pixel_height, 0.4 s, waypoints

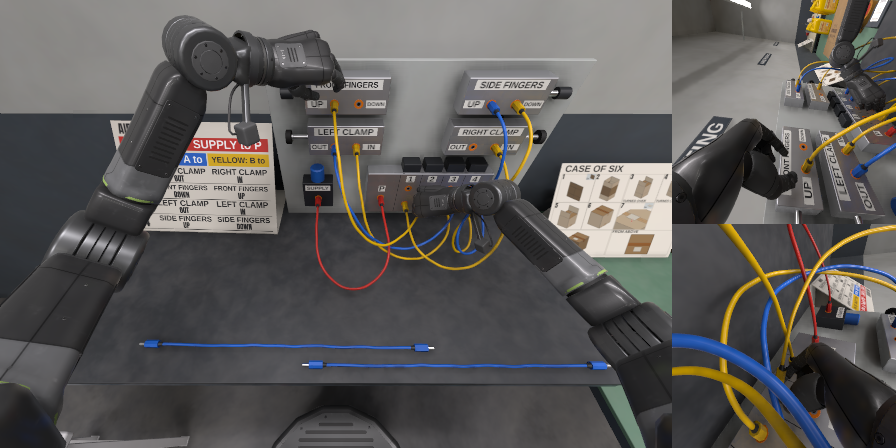R 241 535 539, 14 68 72, -98 17 3, 0, tips 28 42 121, 15 62 126, 7 45 62, -10 43 56, -22 42 51. L -19 213 514, 23 64 73, -94 34 0, 14, tips 15 -26 124, 15 -67 126, 6 -44 74, -10 -41 65, -21 -40 59. Base. Head 0 48. Camera 619, 0 75 67, 100 0 0

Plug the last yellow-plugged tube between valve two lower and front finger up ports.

R424208087t494510497i503483495m500500500r500500500l500500500 L325090406499500501501t500500500i500500499m500500500r500500500l500500500 B500500500
